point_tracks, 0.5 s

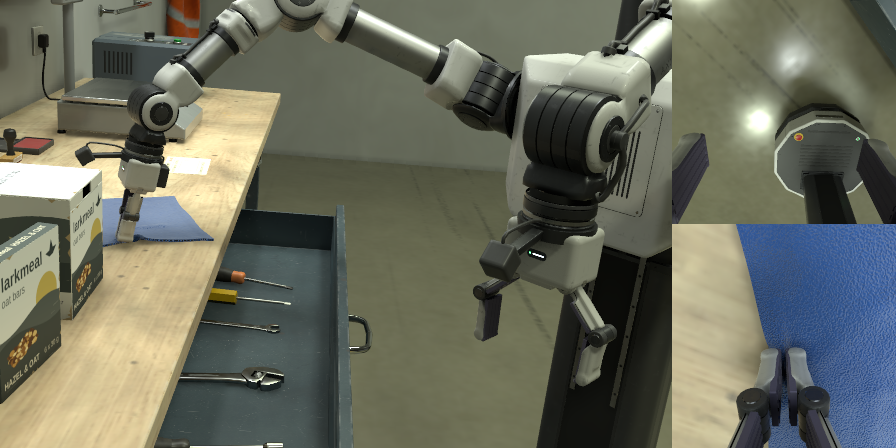R -360 14 1386, -27 94 22, -41 -32 85, 3. L 185 126 762, -8 95 31, -71 -28 65, 96. Camera 650, 8 -95 -31
0: (139.3, 164.1, 1.359)
1: (125.4, 233.4, 1.376)
2: (122.9, 228.9, 1.396)
10: (553.2, 237.0, 0.724)
11: (481.4, 334.7, 0.799)
12: (588.6, 382.2, 0.724)

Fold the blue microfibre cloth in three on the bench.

0: (132.7, 141.0, 1.394)
1: (119.1, 208.5, 1.412)
2: (117.0, 205.1, 1.429)
10: (553.1, 235.7, 0.725)
11: (481.2, 333.4, 0.800)
12: (588.3, 380.9, 0.725)
